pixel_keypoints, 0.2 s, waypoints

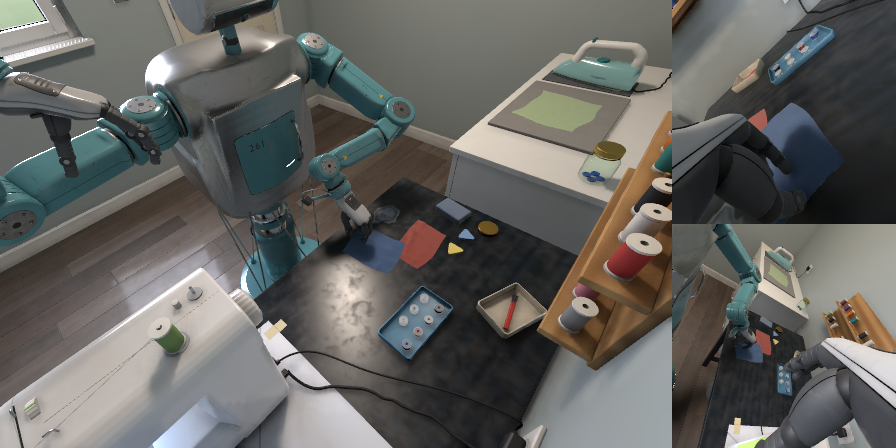R -334 -94 471, 8 70 71, 96 -25 14, 96, tips 15 -12 123, 21 106 124, 4 106 125. L 62 35 908, 9 69 71, -81 -37 45, 12, tips 15 -27 124, 16 -66 125, 7 -43 74. Camera 693, -9 -70 -71

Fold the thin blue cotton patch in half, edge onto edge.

R220283500t500500500i500500500m500500500 L519473504515515506526522501t500499500i500500500m500500499
